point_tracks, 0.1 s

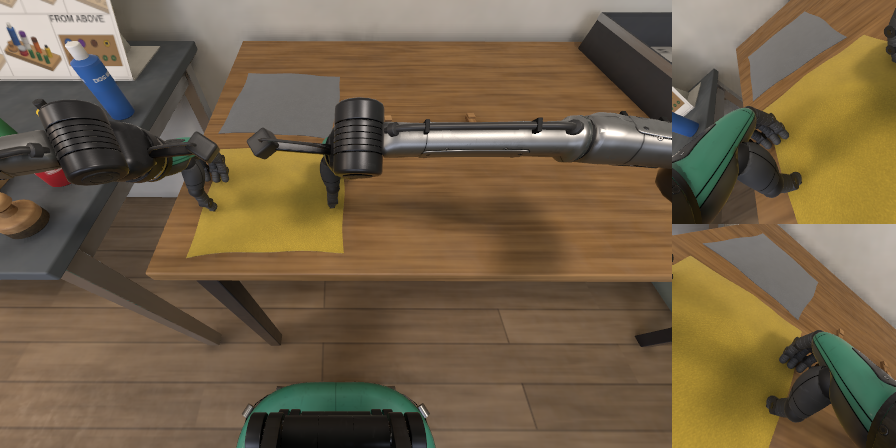R -7 -66 489, -7 54 84, -1 -84 54, 50, tips 15 15 124, 21 79 125, 4 79 125, -13 80 122, -28 82 110. L -215 -61 484, 7 54 84, -2 84 -54, 50, tips 15 -14 125, 21 -80 126, 4 -79 125, -13 -79 122, -27 -82 110. Base. Head 0 43. Camera 387, 0 -55 -83
0: (335.8, 131.9, 0.388)
1: (331.0, 201.8, 0.470)
2: (330.9, 172.2, 0.508)
3: (0.015, 0.015, 0.124)
4: (0.021, 0.079, 0.125)
5: (0.004, 0.079, 0.125)
6: (-0.013, 0.080, 0.122)
7: (-0.028, 0.082, 0.110)
10: (177.9, 134.4, 0.383)
11: (210.0, 204.6, 0.465)
12: (220.0, 174.4, 0.503)
13: (0.015, -0.014, 0.125)
14: (0.021, -0.080, 0.126)
15: (0.004, -0.079, 0.125)
16: (-0.013, -0.079, 0.122)
17: (-0.027, -0.082, 0.110)
base: (0.000, 0.000, 0.000)
head: (-0.001, 0.749)

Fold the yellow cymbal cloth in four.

0: (335.8, 134.5, 0.392)
1: (331.0, 203.4, 0.474)
2: (330.9, 173.8, 0.512)
3: (0.015, 0.014, 0.124)
5: (0.004, 0.080, 0.125)
10: (179.6, 137.2, 0.387)
11: (211.1, 206.2, 0.469)
12: (220.9, 176.1, 0.507)
13: (0.015, -0.014, 0.124)
16: (-0.013, -0.080, 0.122)
17: (-0.027, -0.082, 0.109)
